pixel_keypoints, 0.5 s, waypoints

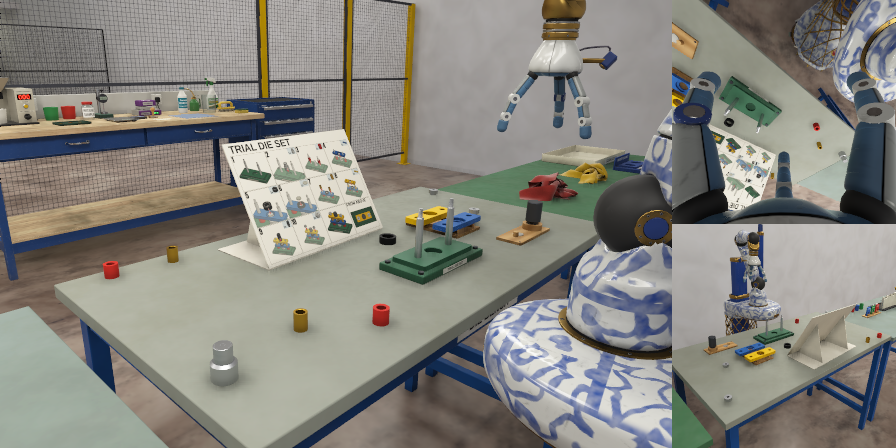R 391 -182 944, -1 95 31, -57 25 -78, 142, tips 0 -82 147, 71 41 147, -71 41 147. Base. Camera 442, 1 -95 -30

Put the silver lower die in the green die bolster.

R598264445605350471579388464
